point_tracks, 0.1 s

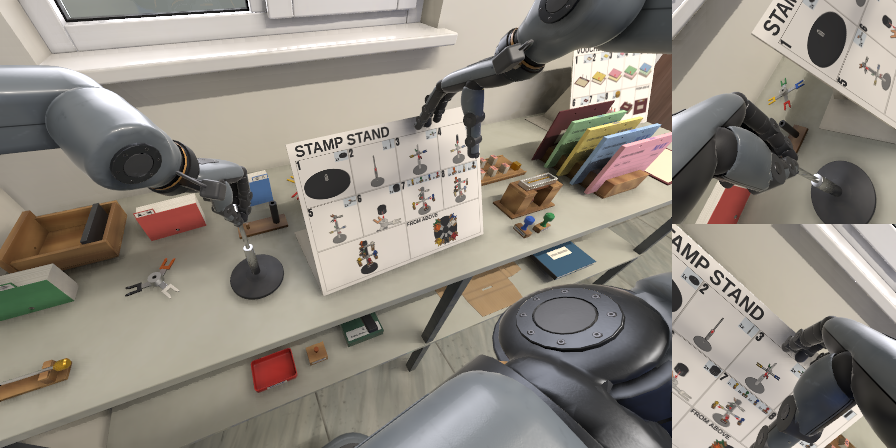R 195 -157 493, 0 70 72, -49 -62 61, 96, tips 17 -13 122, 29 106 124, 6 107 125, -18 107 121. L -167 -11 471, -1 70 72, -26 69 -68, 0, tips 20 -44 123, 24 -54 124, 6 -49 123, -14 -43 57. Base. Camera 511, 0 -70 -72
0: (469.5, 57.2, 0.407)
1: (472.2, 148.9, 0.458)
2: (423.5, 120.5, 0.528)
3: (0.017, -0.013, 0.122)
4: (0.029, 0.106, 0.124)
5: (0.006, 0.107, 0.125)
6: (-0.018, 0.107, 0.121)
10: (214.2, 154.3, 0.385)
11: (232.5, 220.7, 0.464)
12: (238.4, 212.6, 0.477)
13: (0.020, -0.044, 0.123)
14: (0.024, -0.054, 0.124)
15: (0.006, -0.049, 0.123)
16: (-0.014, -0.043, 0.057)
base: (0.000, 0.000, 0.000)

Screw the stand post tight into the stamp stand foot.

0: (469.8, 57.3, 0.407)
1: (472.5, 148.9, 0.458)
2: (423.7, 120.6, 0.528)
10: (214.9, 152.8, 0.385)
11: (233.3, 219.8, 0.464)
12: (239.4, 211.8, 0.477)
13: (0.019, -0.052, 0.119)
14: (0.024, -0.051, 0.123)
15: (0.006, -0.047, 0.122)
16: (-0.013, -0.042, 0.057)
